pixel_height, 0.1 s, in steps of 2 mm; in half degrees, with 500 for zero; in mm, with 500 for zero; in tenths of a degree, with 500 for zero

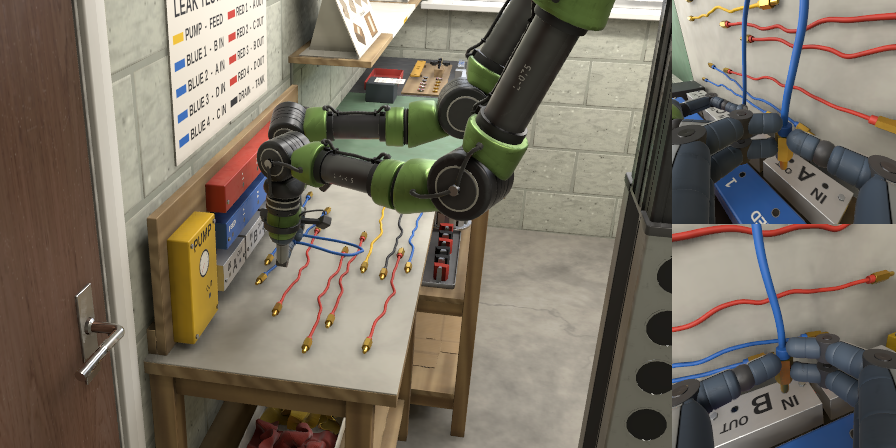R -88 668 1485, -10 96 -27, -26 -29 -92, 4, tips 0 -11 126, 12 10 130, -12 11 130. L -72 632 1362, 8 73 68, -18 69 -71, 4, tips 0 11 126, 12 -10 131, -12 -11 130. Base. Camera 1614, 1 40 92, 100 -2 0

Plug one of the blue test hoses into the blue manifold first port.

R276247455503483500496t500509495i500492495m500491494 L289238491503507500496t500491495i500509495m500509495 B500500500
